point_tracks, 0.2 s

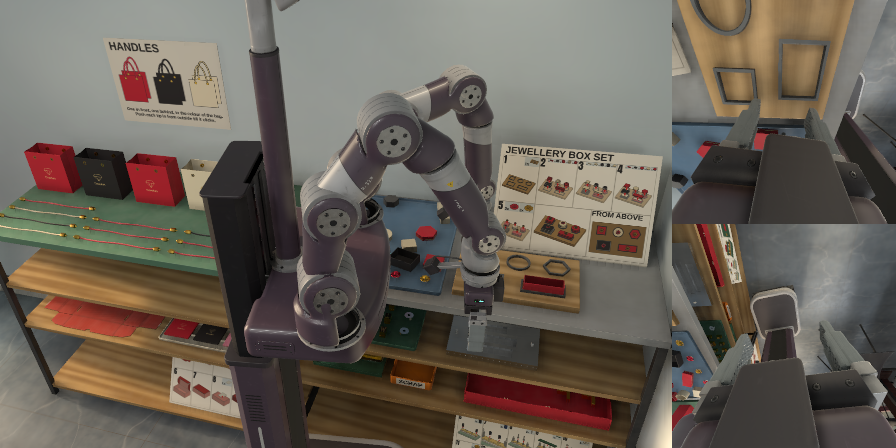R 269 198 1222, 5 82 57, -15 57 -81, 94. L 367 90 1678, 6 83 56, -43 53 -73, 63. Base. Camera 1122, -6 -82 -57
0: (477.9, 277.3, 1.154)
1: (472.5, 305.2, 1.268)
2: (474.2, 346.3, 1.176)
10: (475.5, 219.5, 1.611)
11: (468.0, 265.7, 1.648)
12: (476.5, 248.1, 1.708)
base: (0.000, 0.000, 0.000)

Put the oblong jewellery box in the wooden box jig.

0: (477.8, 277.2, 1.154)
1: (472.5, 305.2, 1.268)
2: (474.2, 346.2, 1.176)
10: (457.2, 216.2, 1.627)
11: (449.7, 261.9, 1.665)
12: (459.8, 244.9, 1.725)
